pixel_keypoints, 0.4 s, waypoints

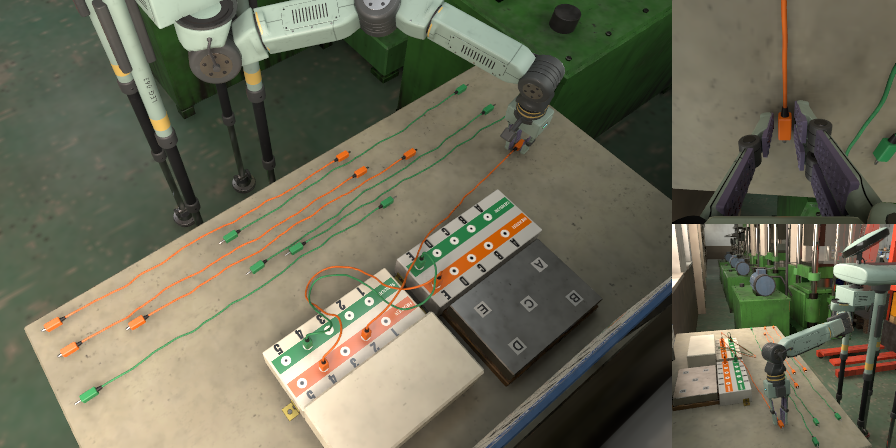R 438 -193 1272, 14 38 91, -69 -62 36, 21. Base. Camera 1009, 1 -52 -86

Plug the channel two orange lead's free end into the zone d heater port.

R690336500684383503677375497
